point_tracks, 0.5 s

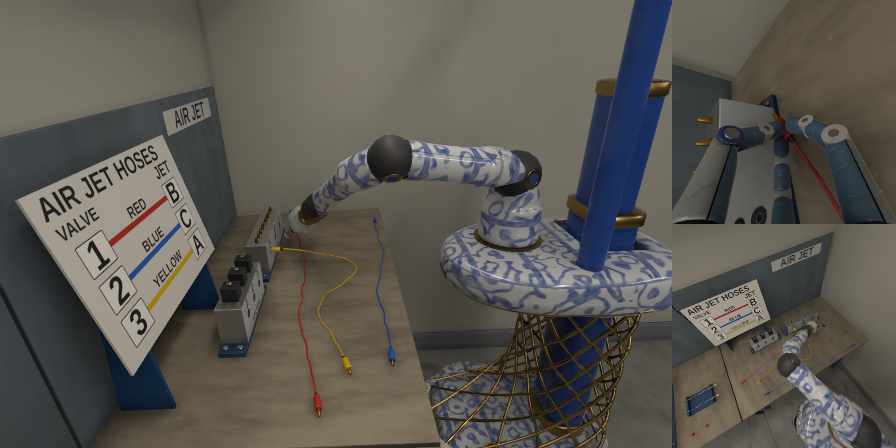R -142 15 1274, -36 26 90, 33 93 -14, 8, tips 0 -10 144, 12 3 145, -13 4 145. Base. Camera 572, -6 -91 -41
0: (303.0, 217.9, 1.166)
1: (291.6, 223.7, 1.276)
2: (294.2, 231.4, 1.272)
3: (0.000, -0.010, 0.144)
4: (0.012, 0.003, 0.145)
5: (-0.013, 0.004, 0.145)
base: (0.000, 0.000, 0.000)

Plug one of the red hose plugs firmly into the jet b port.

0: (312.6, 217.0, 1.162)
1: (290.6, 224.6, 1.251)
2: (293.3, 230.1, 1.252)
3: (0.000, -0.009, 0.142)
4: (0.002, 0.001, 0.140)
5: (-0.003, 0.002, 0.140)
